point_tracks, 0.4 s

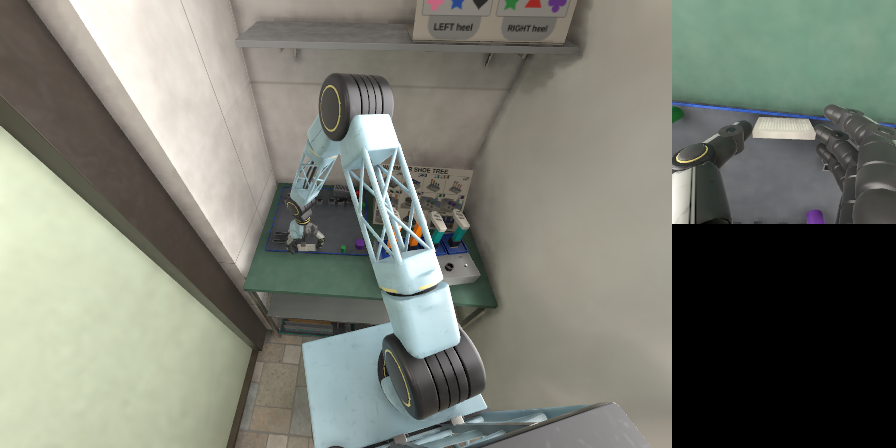R -134 96 1091, -2 63 77, -100 -1 -2, 82, tips 0 -55 176, 30 61 178, 0 50 178, -30 60 178. Base. Camera 952, 0 -64 -77
0: (303.3, 227.8, 0.999)
1: (316.8, 244.2, 1.093)
2: (294.1, 244.1, 1.090)
3: (0.000, -0.055, 0.176)
4: (0.030, 0.061, 0.178)
5: (0.000, 0.050, 0.178)
6: (-0.030, 0.060, 0.178)
base: (0.000, 0.000, 0.000)

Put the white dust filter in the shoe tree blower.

0: (303.3, 227.8, 0.999)
1: (314.4, 244.2, 1.092)
2: (296.6, 244.1, 1.091)
3: (0.000, -0.043, 0.174)
5: (0.000, 0.038, 0.177)
6: (-0.030, 0.061, 0.178)
